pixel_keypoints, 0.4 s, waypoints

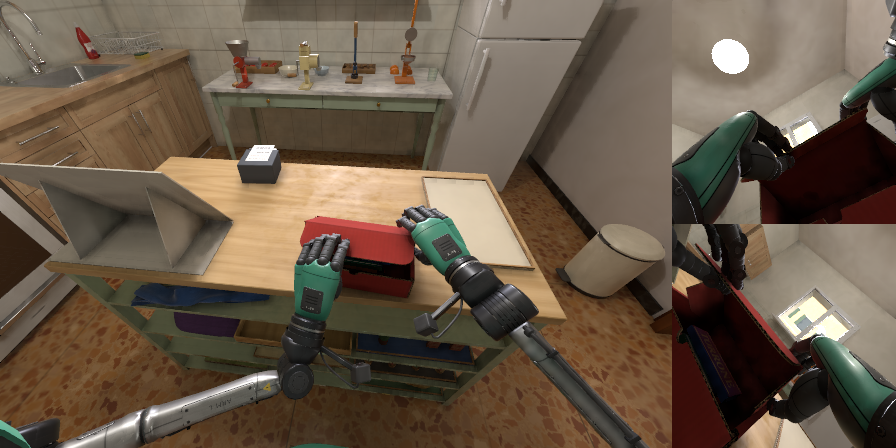R 155 27 542, -9 -4 100, -43 -90 -7, 50, tips 15 14 124, 21 79 126, 4 79 125, -13 80 122, -27 82 109. L 12 43 486, 31 -59 74, -2 78 63, 0, tips 15 -41 125, 21 -55 125, 4 -55 126, -13 -55 123, -27 -56 109. Base. Head 6 39. Camera 1340, -1 -72 -69

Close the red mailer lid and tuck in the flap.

R602540533578536529568496513t502501500m500499500 L486613501508549515508534511t500504500i500496500m500496500r500496500l500497500 E499500
